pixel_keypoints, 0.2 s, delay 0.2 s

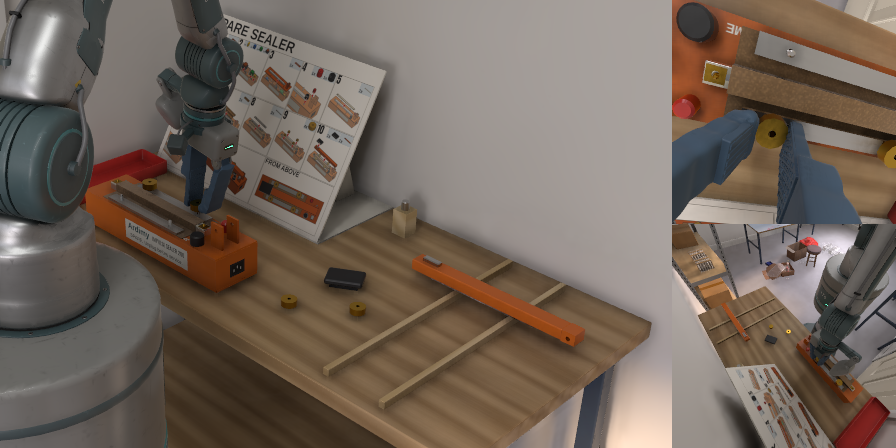R -221 -41 1771, -15 82 55, -72 -47 51, 22. Base. Camera 895, 4 -88 -47

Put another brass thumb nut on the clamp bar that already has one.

R366365501367470502353455500 B500500500
